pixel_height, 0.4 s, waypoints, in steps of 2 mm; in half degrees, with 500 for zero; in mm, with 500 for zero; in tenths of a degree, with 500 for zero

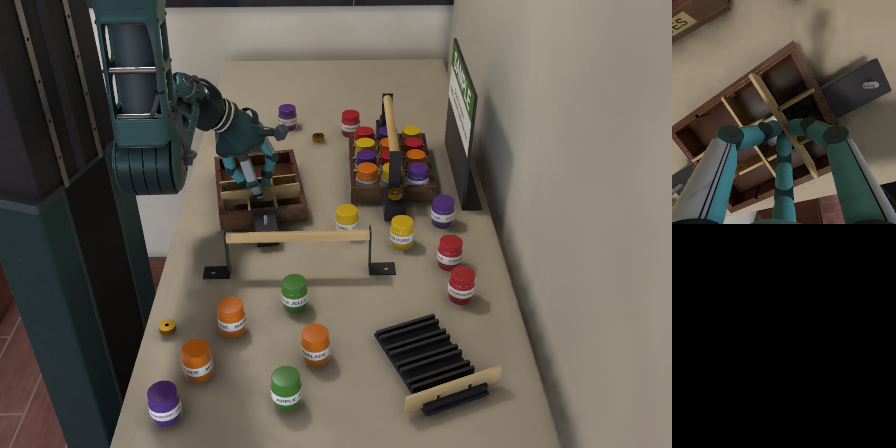R -152 742 1143, 24 97 1, -76 20 -62, 6, tips 0 -12 151, 12 7 152, -8 4 150. Base. Camera 1632, 0 59 81, 100 1 0

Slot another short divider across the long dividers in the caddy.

R258186445500500500520t500492502i506504500m485508503 B500500500
